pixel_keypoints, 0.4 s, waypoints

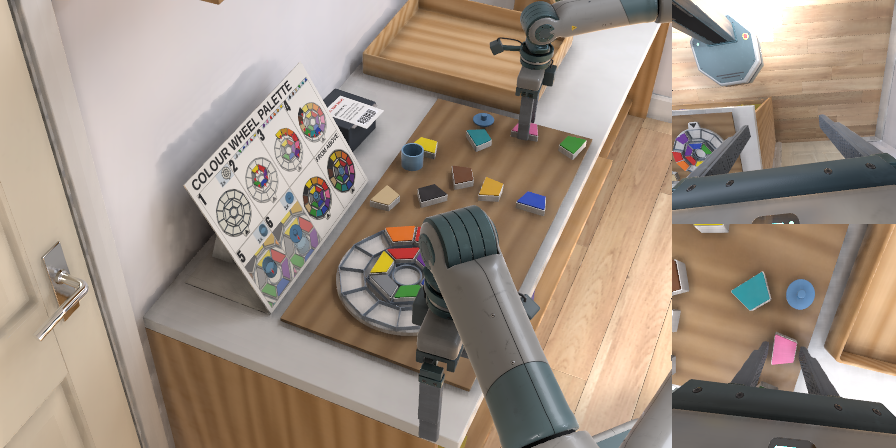R 424 -219 2072, 3 73 68, 36 -64 68, 56. L 140 209 1188, 3 73 68, -38 64 -67, 128. Base. Camera 1302, -3 -73 -68

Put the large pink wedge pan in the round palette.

R694284500686361504691341496 L613651500590811500625680500 B500500500
